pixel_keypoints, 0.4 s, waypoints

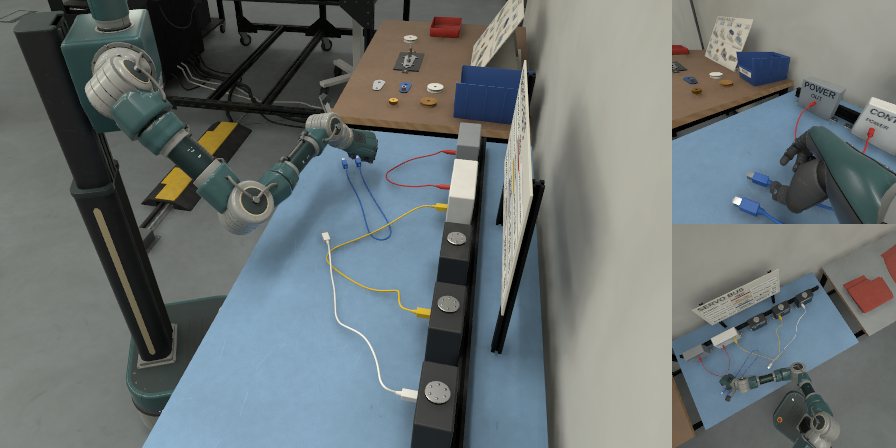R 71 -197 1501, 0 37 93, 98 -17 7, 14, tips 15 26 124, 15 67 125, 6 43 74, -10 40 66, -21 39 60. Base. Camera 845, -3 -78 -63

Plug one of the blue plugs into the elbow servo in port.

R524366523518400521527398521t500500500i500500500m500500500r500500500l500500500 B500500500
